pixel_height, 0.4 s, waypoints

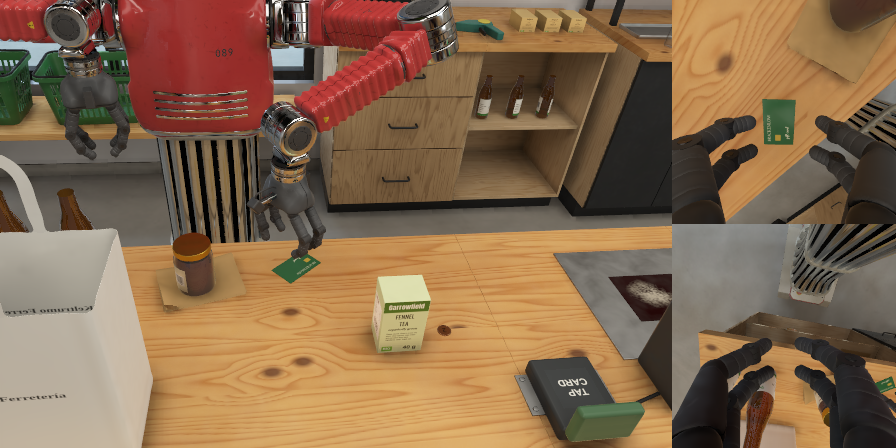R -418 540 929, 0 100 0, 94 0 33, 24, tips 18 -20 147, 18 20 147, -18 20 146, -18 -20 147. L -58 662 814, -1 100 0, -74 -1 67, 63, tips 18 42 144, 18 -37 139, -18 -38 139, -18 38 139. Camera 730, 3 60 80, 100 -5 0

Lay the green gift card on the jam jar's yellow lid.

R102145190500500500499i500500500m500501500r500500500 L296249043500500500493t500495495i500503498m500504498r500497498
